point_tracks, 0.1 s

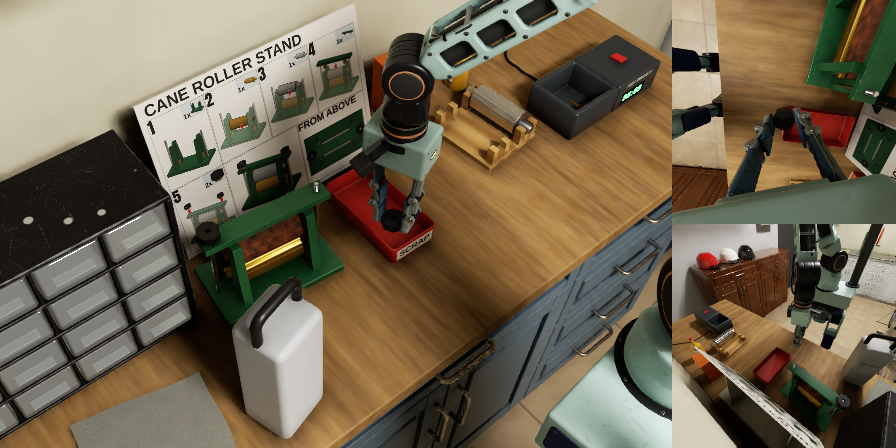R 88 -16 1169, -2 63 78, -87 -39 30, 34. Base. Camera 1876, 1 -63 -77
0: (399.1, 157.5, 1.076)
1: (408.8, 219.1, 1.161)
2: (377.1, 205.5, 1.177)
base: (0.000, 0.000, 0.000)

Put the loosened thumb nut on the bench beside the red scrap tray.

0: (405.8, 166.4, 1.082)
1: (404.3, 223.5, 1.171)
2: (393.7, 217.1, 1.179)
